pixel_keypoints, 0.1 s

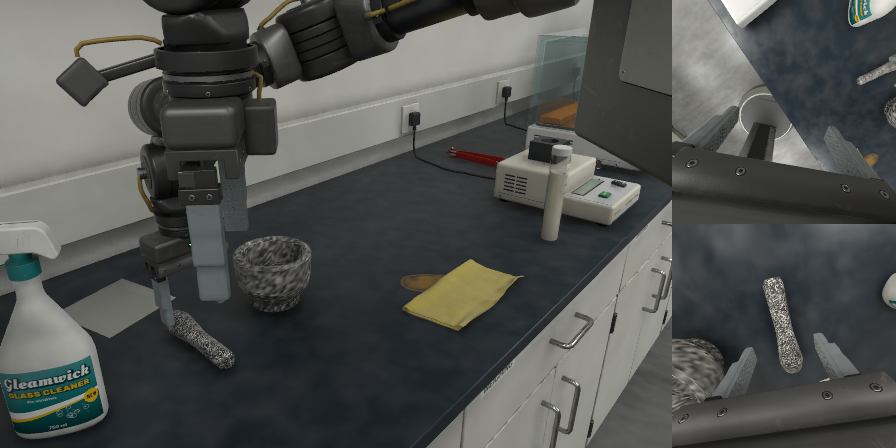R -208 117 803, 1 92 39, -70 29 -65, 74. L -87 17 437, 1 92 39, -4 -39 92, 110. Camera 1293, -1 -92 -39

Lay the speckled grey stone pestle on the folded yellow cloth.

R348511503384605503329642503 L374303501
